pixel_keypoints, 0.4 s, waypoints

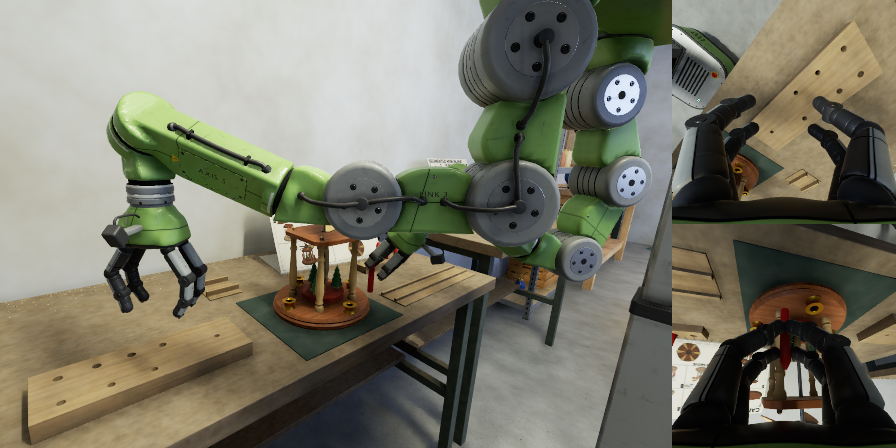R 99 105 782, -51 70 50, -57 16 -81, 0, tips 18 -5 146, 18 7 146, -18 14 146, -18 -12 147. L -268 116 511, -4 97 22, -100 -6 8, 63, tips 19 39 146, 18 -39 147, -18 -39 147, -18 38 146. Base. Camera 1160, 5 -97 -22

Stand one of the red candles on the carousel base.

R559524458527577454524581451t500502498i500496498m500495498r500506498 L319498501301609501349616502t500500500i500500500m500500500r500500500 B500500500
